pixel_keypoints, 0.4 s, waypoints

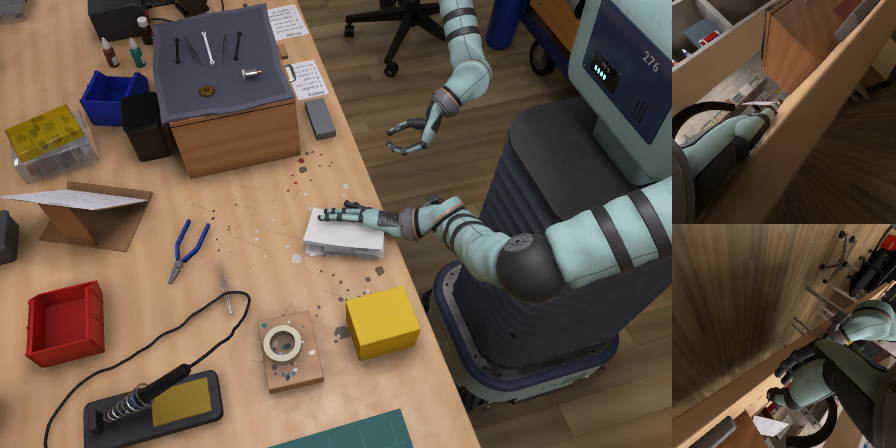R 121 -183 1121, -94 11 32, 4 98 -22, 15, tips 12 26 105, 18 54 105, 3 53 106. L 41 21 1073, -49 43 76, 86 37 35, 24, tips 45 -88 62, 22 -120 82, 4 -129 85. Camera 1602, -1 -56 -83

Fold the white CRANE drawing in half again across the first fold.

R610358500555360500556383500t500499500i500500500m500499500 L552478508529523508509510505t503502501i501498497m500500500
